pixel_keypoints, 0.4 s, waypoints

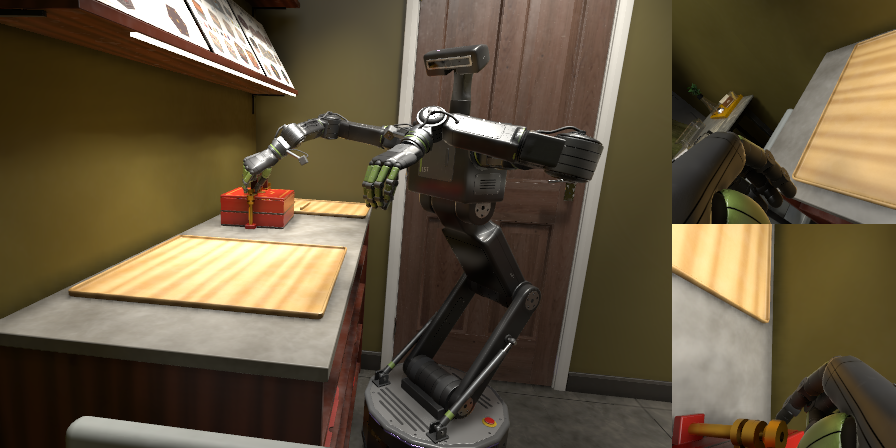R -279 -114 1399, -39 76 52, -70 13 -71, 11, tips 16 29 124, 16 65 125, 6 45 63, -10 43 56, -22 42 51. L 91 -46 913, -20 98 8, 73 10 68, 24, tips 15 -27 124, 21 -66 125, 4 -67 126, -12 -66 122, -27 -69 109. Base. Camera 1196, 4 -98 -22

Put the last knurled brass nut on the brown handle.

R426402501418447498412448503t500510497i501491498m500500500r500500500l500500500 L552384500549468503533464498t500500500i500500500m500500500r500500500l500500500 B500500500
